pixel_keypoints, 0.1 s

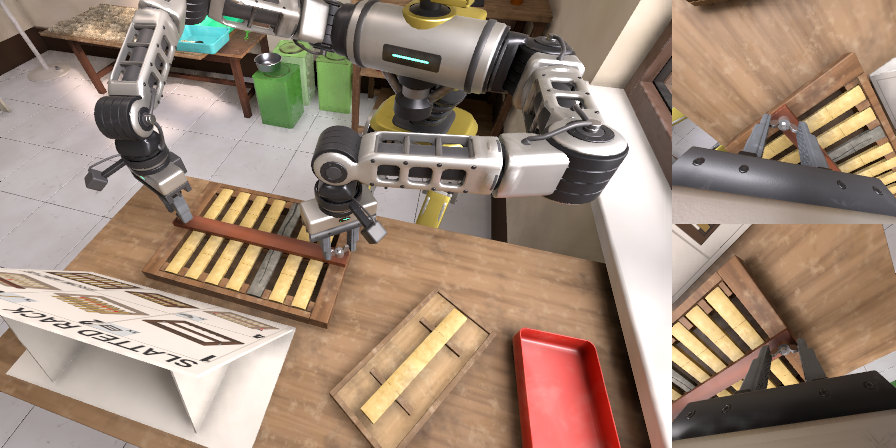R -313 -27 660, 2 63 77, -79 -47 40, 37. L 6 43 596, 2 63 77, -93 30 -23, 37. Base. Camera 553, -2 -63 -77

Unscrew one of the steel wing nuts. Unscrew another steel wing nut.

R316409500354481512331476488 L501465499492548489511521508 B500500500
